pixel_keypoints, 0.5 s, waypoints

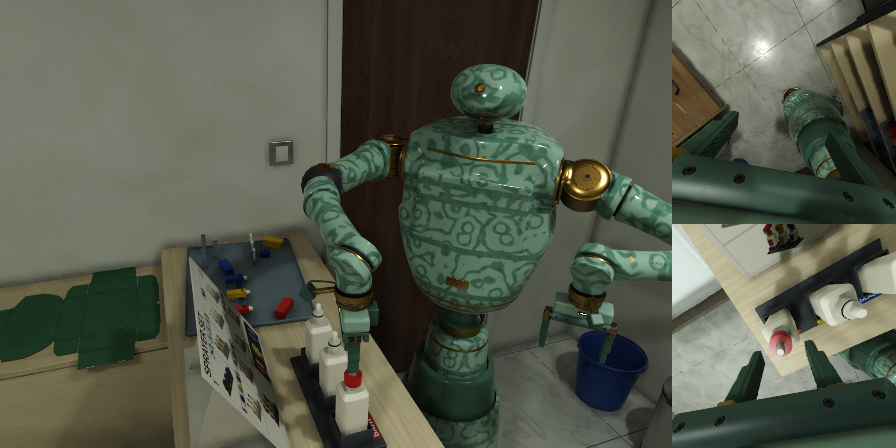R 29 251 957, -2 91 42, -8 -42 90, 52. L 515 272 1095, -2 90 43, -90 -19 38, 110. Base. Camera 1694, 1 -91 -42

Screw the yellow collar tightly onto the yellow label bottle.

R481565576494652586468630560 L745615500 B500500500
